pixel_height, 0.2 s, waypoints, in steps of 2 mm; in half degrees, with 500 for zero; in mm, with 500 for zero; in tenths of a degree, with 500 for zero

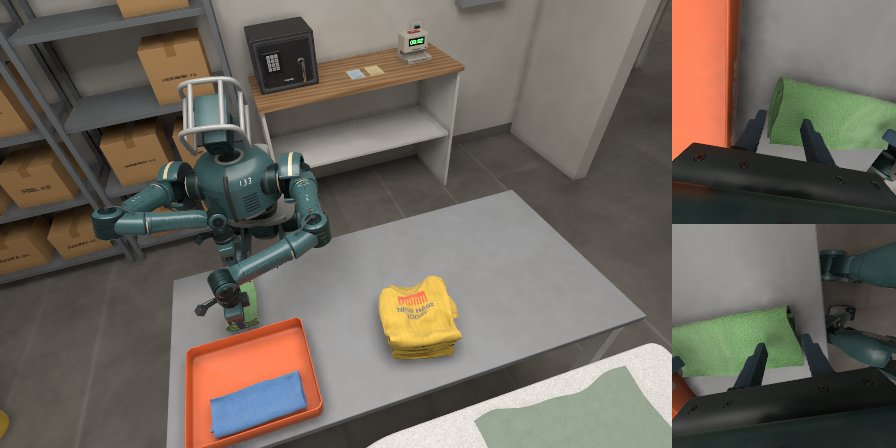R -443 976 876, 4 99 -15, -27 15 95, 48. L -384 976 670, -5 99 16, -27 -16 95, 48. Base. Camera 1818, -6 68 73, 100 9 0

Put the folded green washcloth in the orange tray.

R235268415499500500500 L241318415499501499500
